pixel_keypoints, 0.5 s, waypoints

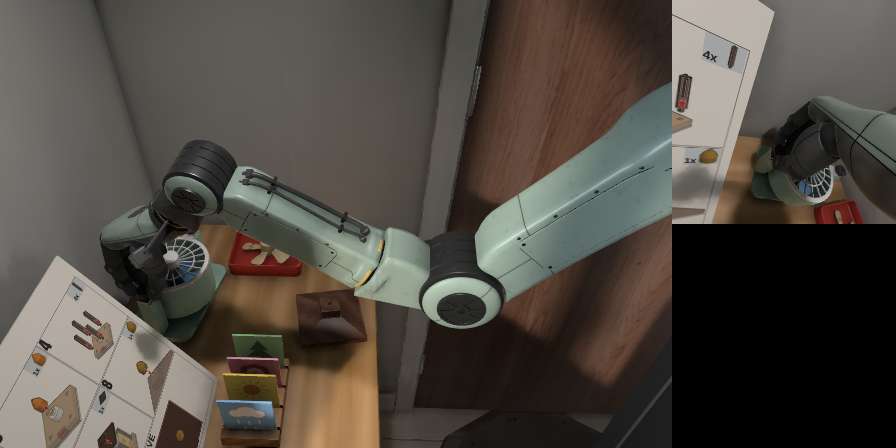R -290 95 752, -6 78 62, -88 -34 34, 14, tips 19 39 149, 31 73 150, 9 70 149, -13 50 72. Base. Camera 1426, 0 -76 -65

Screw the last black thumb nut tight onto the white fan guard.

R294501497313598500305587498t502505499i499497499m500498500r500500500 B500500500
